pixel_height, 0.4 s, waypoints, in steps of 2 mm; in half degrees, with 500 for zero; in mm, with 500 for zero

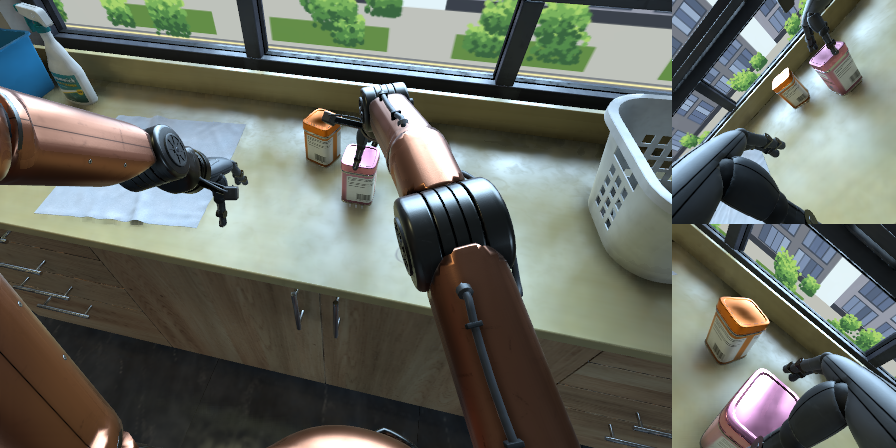R 55 503 639, -21 98 7, 28 -1 96, 81, tips 12 -10 103, 20 90 104, 5 89 105, -8 34 55. L -186 475 464, 7 100 3, -16 4 -99, 81, tips 13 11 103, 20 -89 104, 5 -89 105, -8 -34 55. Camera 1483, 0 76 65, 100 0 0

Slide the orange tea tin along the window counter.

R366139517500473495500t500500500i500500500m500500500r500500500 L246180498515467462500t500500500i500500500m500500500r500500500
